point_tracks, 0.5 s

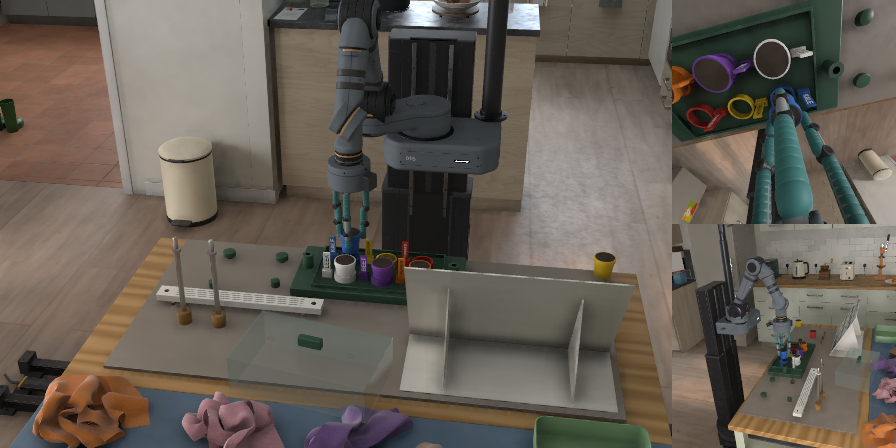R 34 27 2097, 3 87 49, -94 18 -28, 49. Base. Camera 1141, -2 -88 -48
0: (348.4, 189.9, 2.038)
1: (362.7, 231.6, 2.106)
2: (335.9, 237.0, 2.087)
base: (0.000, 0.000, 0.000)

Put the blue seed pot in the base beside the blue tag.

0: (348.3, 193.2, 2.043)
1: (361.8, 235.2, 2.110)
2: (336.3, 240.2, 2.092)
